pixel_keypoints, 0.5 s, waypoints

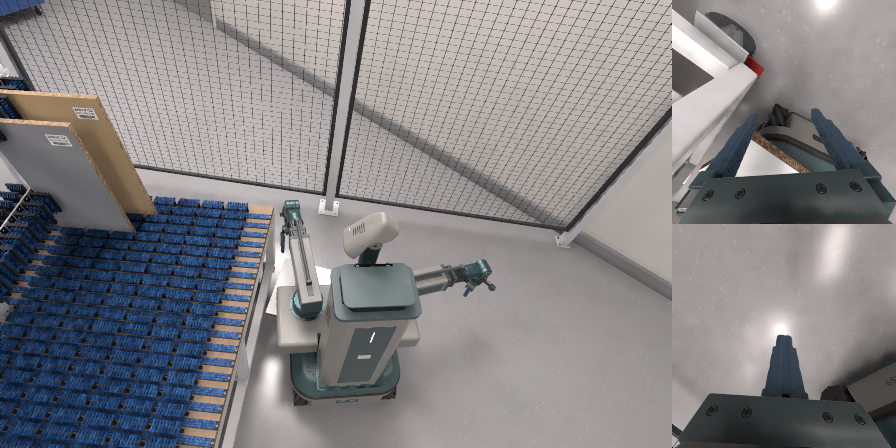R 637 343 2127, -7 60 80, -64 59 -50, 0. L -230 116 2171, -9 83 55, 74 -31 59, 80. Camera 2076, 10 -61 -79

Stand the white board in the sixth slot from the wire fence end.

R636585500629600500627605500 L455507497462531497445541497
